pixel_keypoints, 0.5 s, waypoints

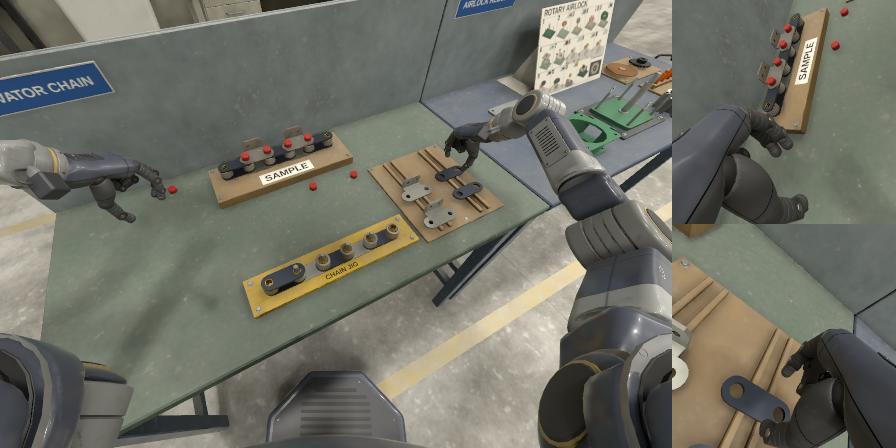R 342 -183 761, 0 58 81, -45 -73 52, 32, tips 15 14 124, 15 79 125, 6 43 74, -10 40 66, -21 39 59. L -368 -38 509, 0 58 81, -43 73 -53, 49, tips 15 -15 124, 24 -79 126, 6 -79 126, -10 -40 66, -21 -39 60. Base. Head 0 54. Camera 1435, 0 -58 -81

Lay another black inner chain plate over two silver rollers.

R629370554617428551608414543t500500500i500500500m500500500r500500499l500500500 L262395500292490497323450503t500500500i500500500m500500500r500500500l500499500 B500500500
